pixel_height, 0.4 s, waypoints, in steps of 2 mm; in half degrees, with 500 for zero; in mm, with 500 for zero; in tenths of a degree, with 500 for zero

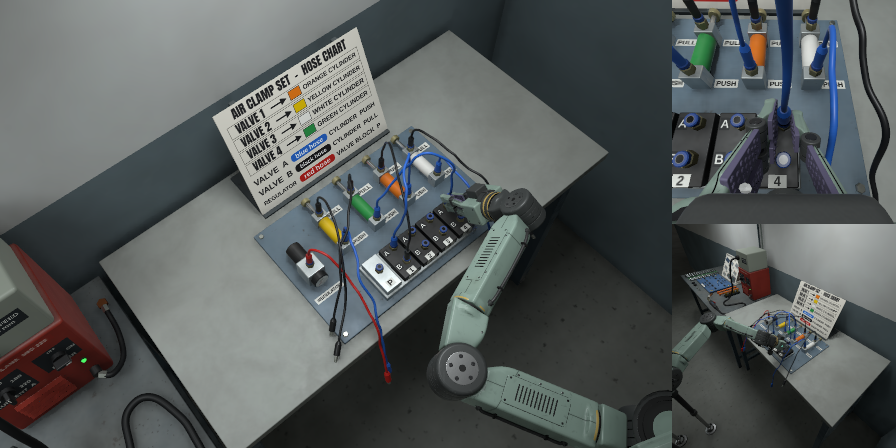R 215 1293 787, -45 71 55, 78 0 63, 14. Base. Camera 2236, -4 87 49, 100 5 0

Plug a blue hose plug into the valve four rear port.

R451202465499500499487 B500500500
